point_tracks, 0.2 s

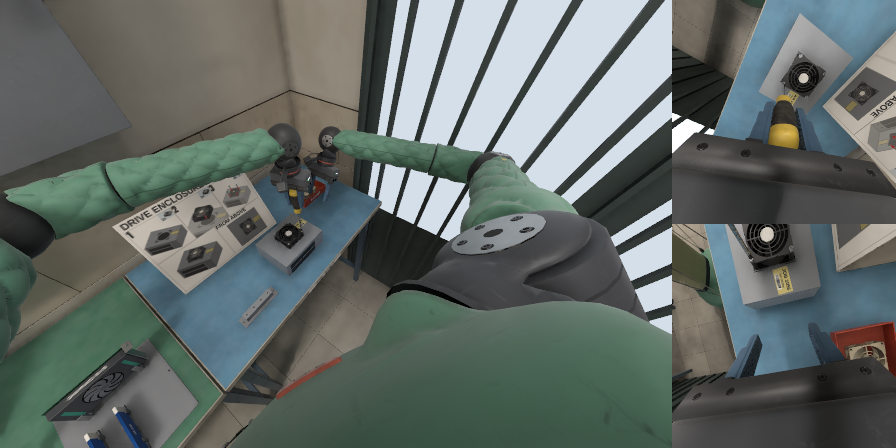R -71 -118 879, -26 84 48, -81 -46 36, 66. L -129 -71 721, 1 64 77, -96 -22 19, 29. Base. Head -38 50. Camera 767, 0 -64 -77
0: (324.1, 163.4, 0.821)
1: (325.7, 197.5, 0.863)
2: (308.5, 188.6, 0.894)
10: (288.6, 170.2, 0.629)
11: (287.8, 199.3, 0.726)
12: (301.8, 202.4, 0.716)
base: (0.000, 0.000, 0.000)
head: (-0.664, 0.872)

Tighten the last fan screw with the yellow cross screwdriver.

0: (324.1, 163.5, 0.821)
1: (325.7, 197.5, 0.864)
2: (308.5, 188.6, 0.894)
10: (288.9, 170.8, 0.631)
11: (291.9, 200.6, 0.725)
12: (297.5, 202.0, 0.721)
